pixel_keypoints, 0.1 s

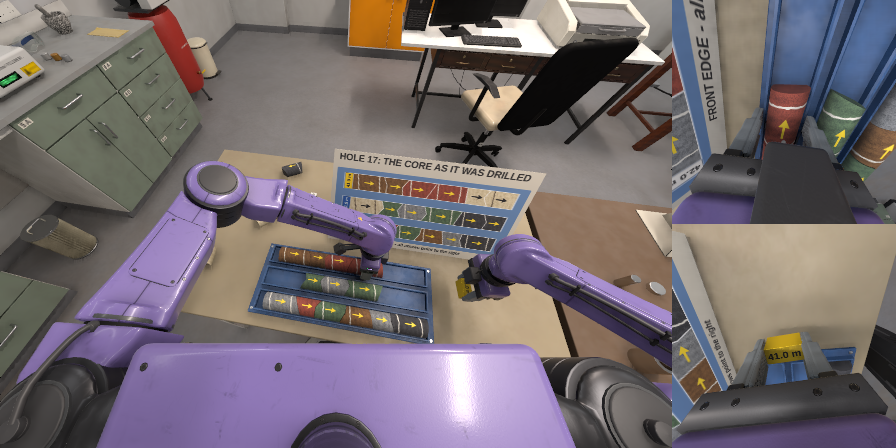R 354 173 606, 0 51 86, -7 86 -51, 46. L 96 131 696, 0 51 86, -17 85 -51, 58. Base. Head 0 59. Camera 698, 0 -52 -86

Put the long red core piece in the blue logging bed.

R655572500627579495632608505 L535538497528579497531544498 B500500500
